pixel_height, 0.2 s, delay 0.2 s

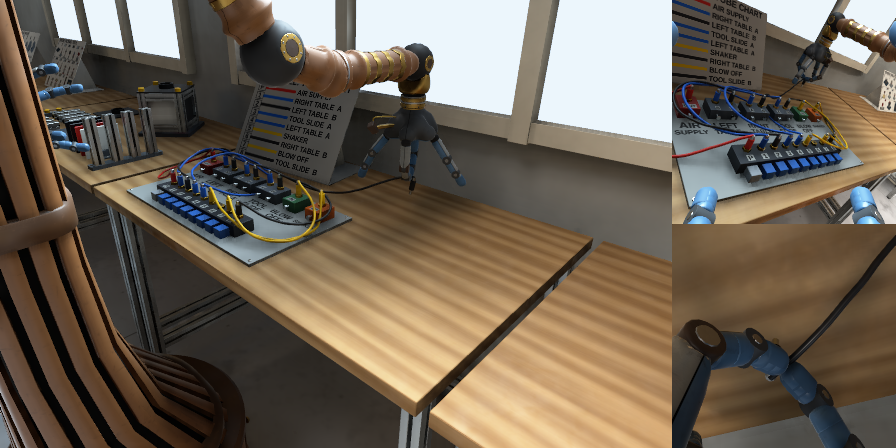R 182 427 1136, 0 100 0, 32 0 95, 0, tips 0 -9 165, 121 0 175, 0 10 165, -132 0 169. L -663 261 1172, 98 -1 19, 5 -95 -32, 195, tips 0 110 179, 110 0 179, 0 -109 179, -109 0 179. Camera 505, 0 44 90, 100 0 0

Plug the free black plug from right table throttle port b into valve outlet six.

R407177078t500506496i499500500m500492495r500500500 L067110244500500500500t500501500i500500500m500500500r499500500
